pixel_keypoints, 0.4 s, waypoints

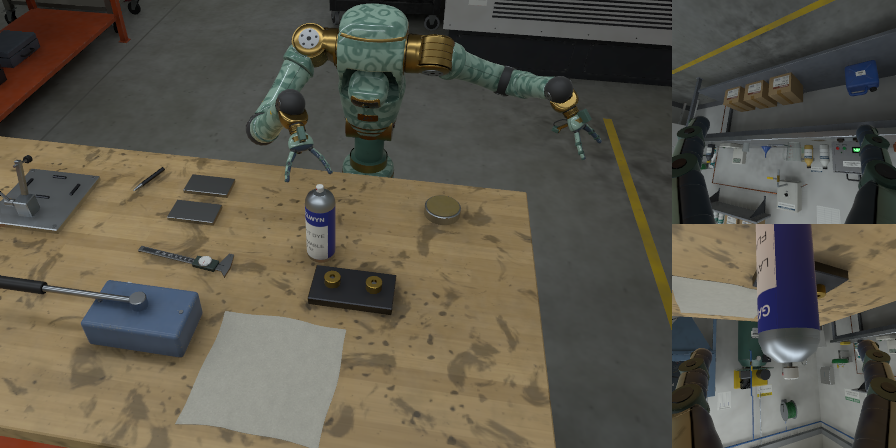R -61 -111 1282, 25 95 -19, 95 -20 23, 83, tips 0 -50 96, 0 49 97. L 652 -194 1472, 53 84 12, 66 -50 56, 83, tips 0 50 96, 0 -49 97. Camera 1829, 0 -75 -67

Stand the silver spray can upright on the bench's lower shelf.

R461361497 L730325500
